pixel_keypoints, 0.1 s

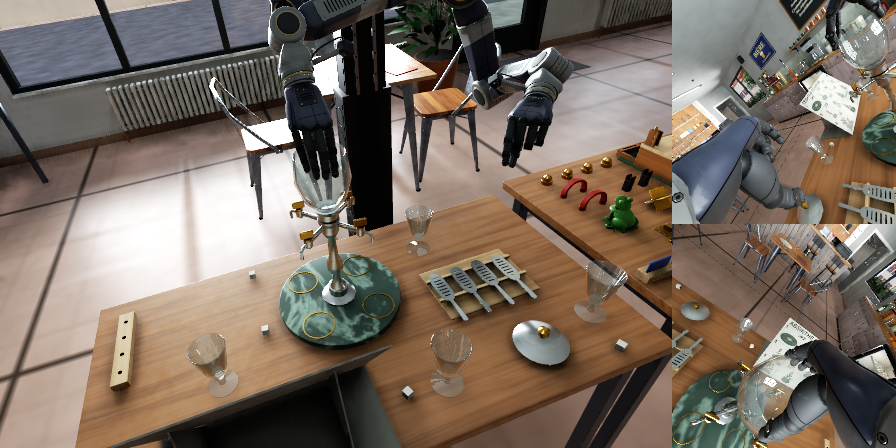R -23 -126 776, 11 79 60, 26 56 -79, 96, tips 15 -12 123, 21 107 124, 4 101 125, -12 99 122, -27 98 106. L 355 -130 826, -18 96 21, 52 -8 85, 48, tips 15 -4 124, 15 -89 125, 6 -43 74, -10 -40 66, -21 -39 59. Base. Camera 765, -10 -79 -61

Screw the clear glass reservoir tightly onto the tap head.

R479312501485383498490423506t500515503i499492502m500497501r500498501l500501499 L687314500674405497669403503t500500500m500500500r500500500l500500500 B500500500
